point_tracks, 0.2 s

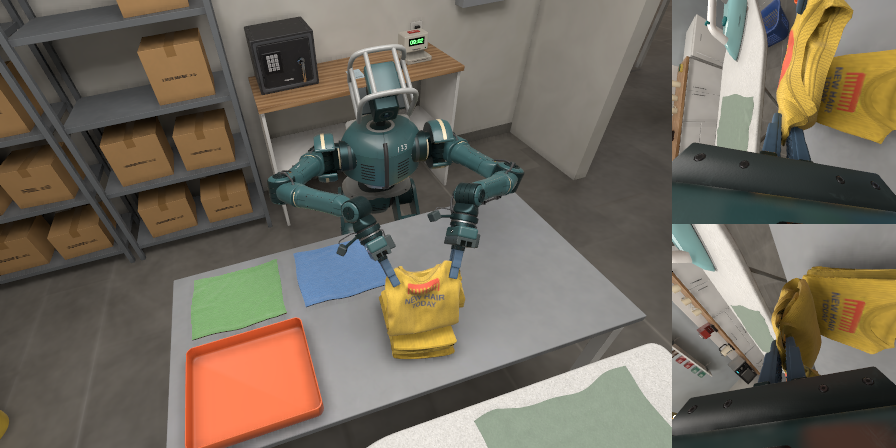R 150 147 982, 47 88 -4, 0 4 100, 8. L 299 128 982, -22 97 -4, 0 4 100, 8. Base. Camera 1818, -9 -73 -68
0: (371.4, 238.8, 0.986)
1: (394.2, 280.8, 0.968)
2: (392.5, 279.7, 0.995)
10: (461.2, 227.1, 0.987)
11: (449.9, 272.2, 0.997)
12: (453.2, 273.1, 0.968)
base: (0.000, 0.000, 0.000)

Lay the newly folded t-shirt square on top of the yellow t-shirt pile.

0: (370.8, 243.5, 0.999)
1: (393.1, 285.1, 0.980)
2: (391.7, 284.2, 1.004)
10: (459.9, 232.7, 1.001)
11: (449.4, 277.4, 1.004)
12: (452.1, 278.1, 0.980)
